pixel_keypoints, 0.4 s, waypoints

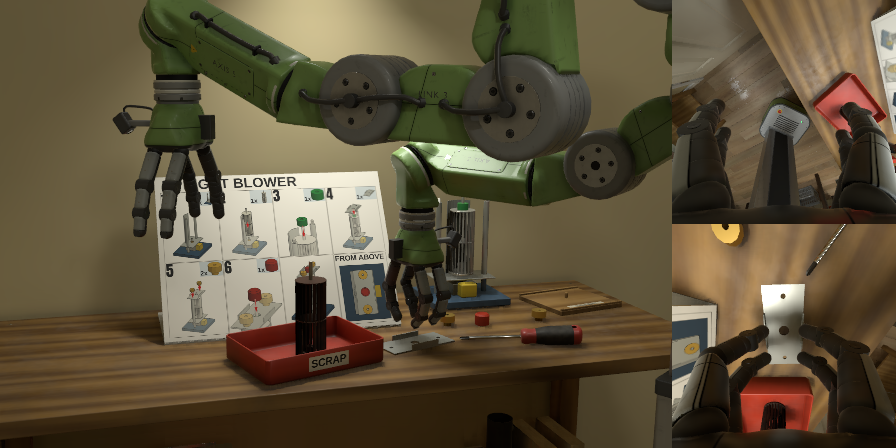R 133 153 1394, 0 98 18, 55 15 -82, 32, tips 18 -24 147, 18 24 146, -18 24 146, -18 -24 146. L -202 -9 1089, 0 98 18, 30 -17 94, 126, tips 18 74 147, 18 -74 147, -18 -74 147, -18 74 147. Base. Camera 1298, 0 -98 -18

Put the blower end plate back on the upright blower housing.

R579538502566634506590649498t500491500i500508500m500509500r500492500 L343352500 B500500500
